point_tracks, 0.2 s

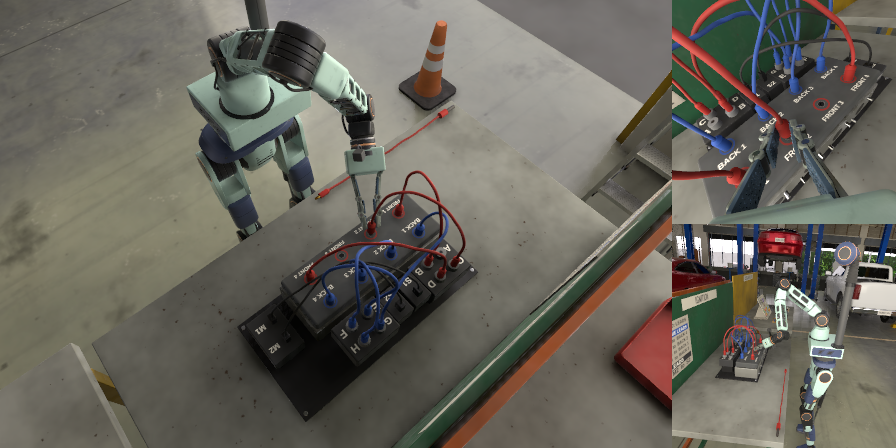R 89 -10 1147, 11 98 13, -99 12 -4, 20. Base. Camera 1161, -1 -50 -87
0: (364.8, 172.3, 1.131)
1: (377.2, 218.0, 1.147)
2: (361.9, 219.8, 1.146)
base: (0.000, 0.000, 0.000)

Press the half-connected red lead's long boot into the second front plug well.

0: (365.0, 174.3, 1.136)
1: (375.0, 219.9, 1.154)
2: (363.7, 221.2, 1.153)
